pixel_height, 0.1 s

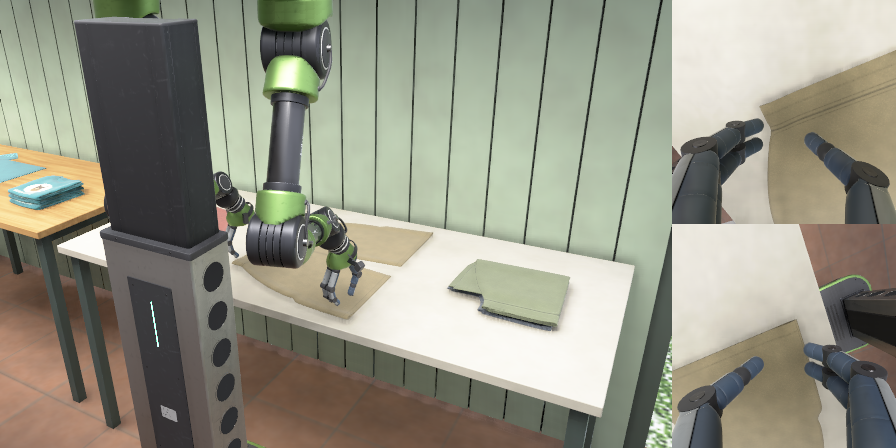R 3 798 1390, 0 100 0, -74 0 -68, 43, tips 0 -31 145, 12 29 146, -12 29 146. L -304 801 1689, 0 100 0, 84 0 55, 44, tips 0 31 146, 12 -30 147, -12 -30 147. Base. Camera 856, -1 39 92, 100 2 0

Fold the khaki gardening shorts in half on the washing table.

R340296052500499500501t500499500i500500500m500500500 L243250049500500500499t500500500i500501500m500501500 B500500500
